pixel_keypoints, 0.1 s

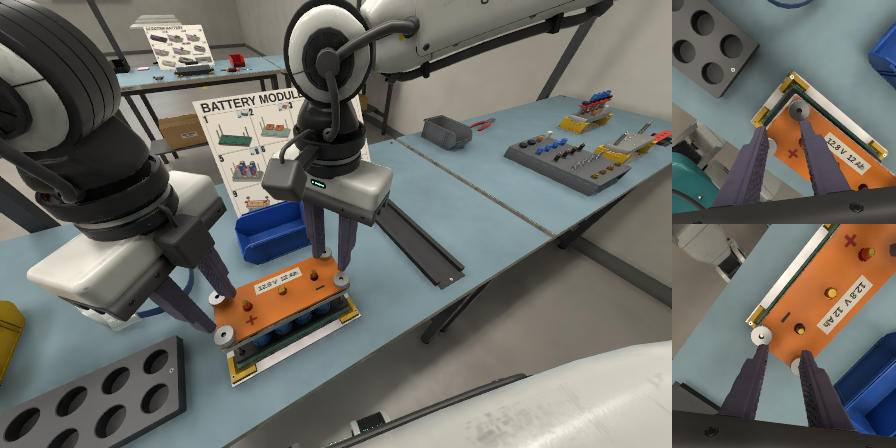R -8 49 356, -1 70 71, -86 -37 35, 36. L -161 108 297, 0 71 71, 24 -68 69, 36. Base. Camera 426, 0 -70 -71

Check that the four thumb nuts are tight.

R498465474515557499481550462 L330521545381580533372636537 B500500500
